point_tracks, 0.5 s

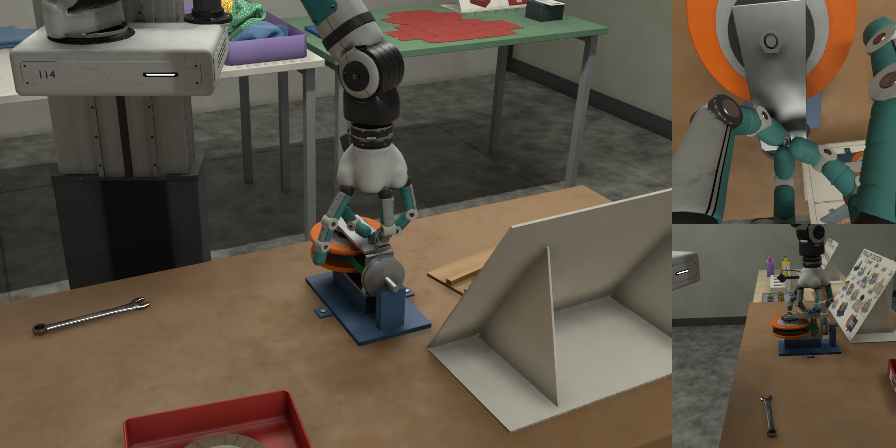R 55 21 1170, 3 91 42, 82 22 -52, 9, tips 0 -12 132, 94 -30 142, 8 10 132, -7 11 132, -93 -30 143. Camera 664, 1 -89 -45
0: (371.3, 161.0, 1.119)
1: (363.9, 235.3, 1.177)
2: (380.5, 239.8, 1.162)
3: (0.000, -0.012, 0.132)
4: (0.094, -0.030, 0.142)
5: (0.008, 0.010, 0.132)
6: (-0.007, 0.011, 0.132)
7: (-0.093, -0.030, 0.143)

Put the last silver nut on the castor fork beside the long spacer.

0: (374.5, 162.0, 1.116)
1: (369.0, 235.0, 1.178)
2: (375.2, 240.7, 1.162)
3: (0.000, -0.010, 0.131)
5: (0.006, 0.008, 0.131)
6: (-0.005, 0.008, 0.129)
7: (-0.094, -0.031, 0.143)
